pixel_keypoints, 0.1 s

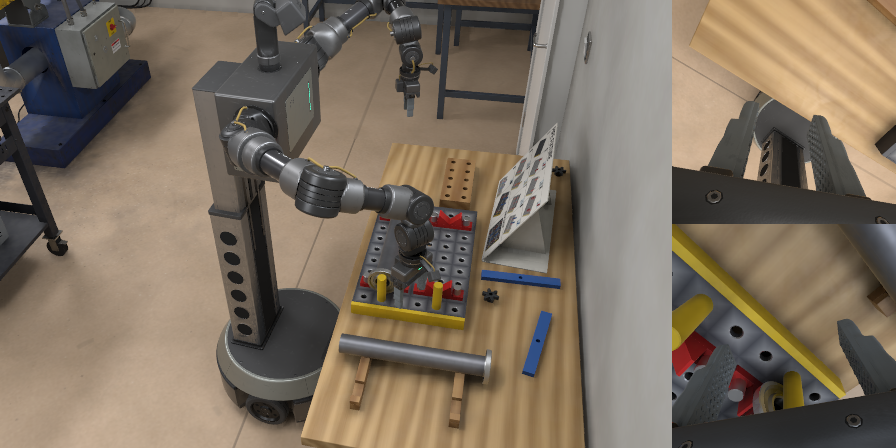R 192 181 1723, 3 77 64, -70 47 -54, 81. L 247 -391 2267, 3 77 64, 14 63 -77, 39. Base. Camera 2238, -3 -77 -64

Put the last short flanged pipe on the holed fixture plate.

R580575484588607488569644482 L572281500 B500500500
